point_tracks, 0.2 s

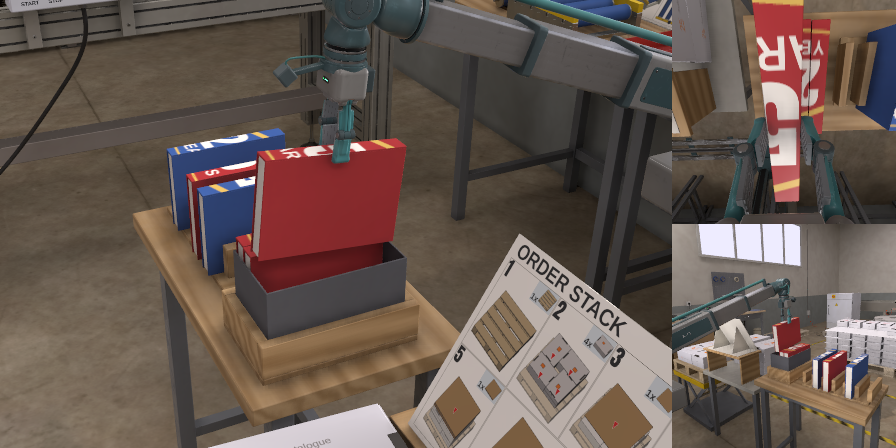R -3 -117 1393, -10 88 46, -45 -45 77, 34. Camera 935, 1 -87 -50
0: (341.7, 70.8, 1.339)
1: (341.2, 153.3, 1.373)
2: (325.6, 139.7, 1.414)

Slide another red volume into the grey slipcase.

0: (339.1, 85.6, 1.352)
1: (335.4, 162.4, 1.400)
2: (329.6, 157.3, 1.415)
